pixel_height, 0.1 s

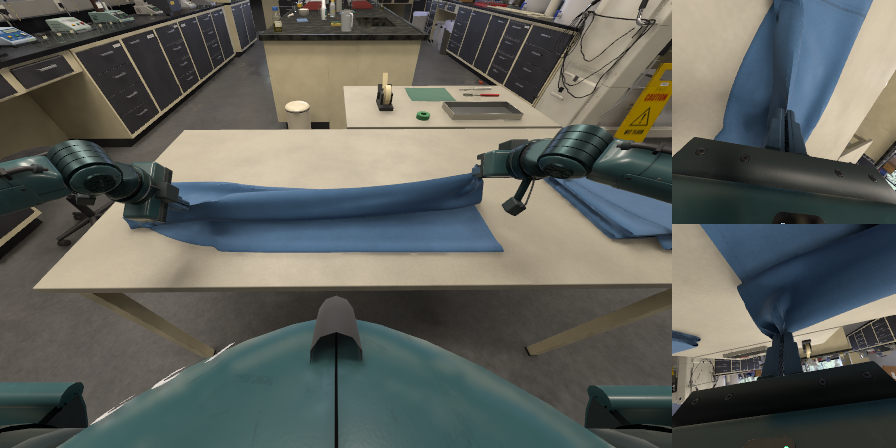R 343 313 452, -1 67 74, -100 -1 -1, 3. L -366 367 389, -1 85 52, -1 -52 85, 2. Base. Head 0 48. Camera 450, 0 74 67, 100 0 0

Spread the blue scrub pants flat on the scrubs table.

R481174135504500500499 L181207082504500500498
